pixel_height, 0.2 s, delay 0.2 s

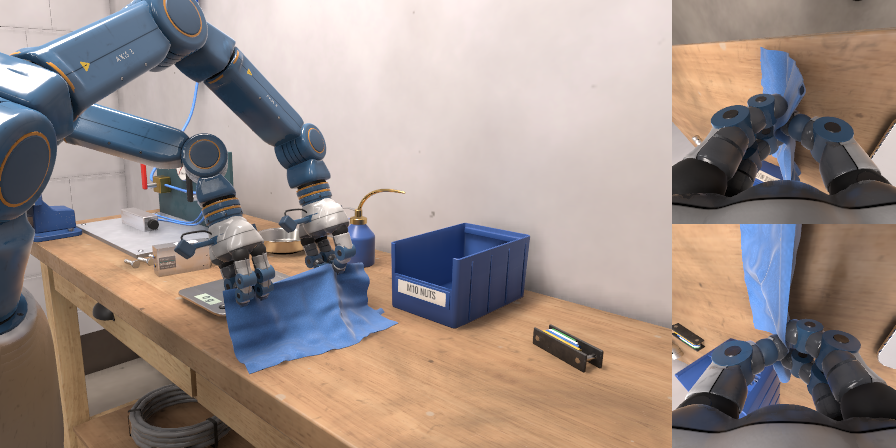R -2 290 931, 28 92 -26, -62 38 69, 0, tips 0 -8 110, 16 8 113, -16 8 113. L -135 294 807, 32 90 -28, -60 42 68, 0, tips 0 7 111, 17 -6 114, -18 -7 114. Camera 385, 0 23 97, 100 0 0

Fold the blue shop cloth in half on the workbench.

R358247137503500503501t500503498i499497498m501497499 L270272133502501496500t500495496i498505497m502505496
